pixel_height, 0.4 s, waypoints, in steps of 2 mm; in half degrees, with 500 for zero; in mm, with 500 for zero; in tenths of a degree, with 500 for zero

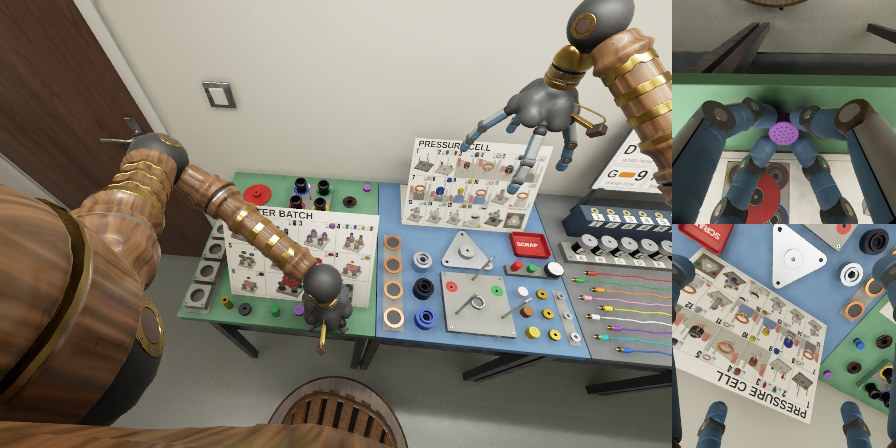R 424 485 539, 0 100 0, -95 0 31, 195, tips 0 -110 179, 109 0 179, 0 109 179, -109 0 179. L -20 849 269, 3 100 8, -77 8 -64, 26, tips 0 22 179, 22 0 180, 0 -24 179, -24 0 179. Base. Camera 1720, 0 82 57, 100 0 0

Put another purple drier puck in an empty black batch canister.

R511154618500500500500t500500500i500500500m500500500r500500500 L328314436500500500483t500492496i488500494m499511495r511500495 B500501500
